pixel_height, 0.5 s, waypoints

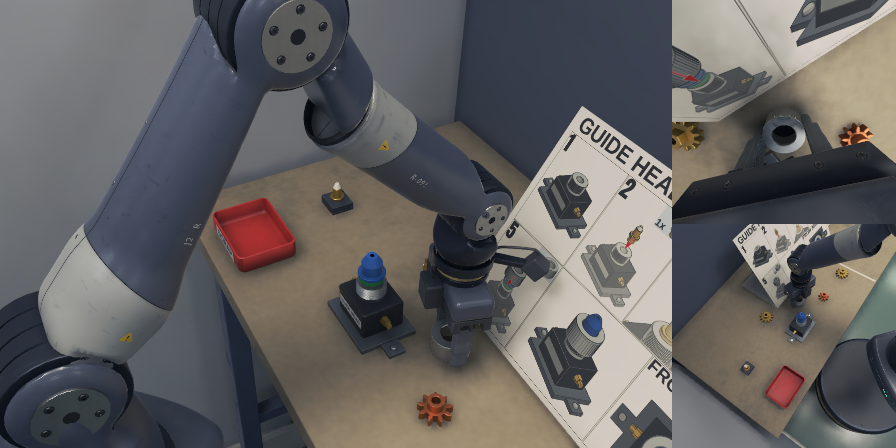R 138 719 639, -1 100 1, 17 1 -98, 50. Camera 736, -1 64 77, 100 1 0

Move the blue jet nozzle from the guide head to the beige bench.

R451336022500500500513
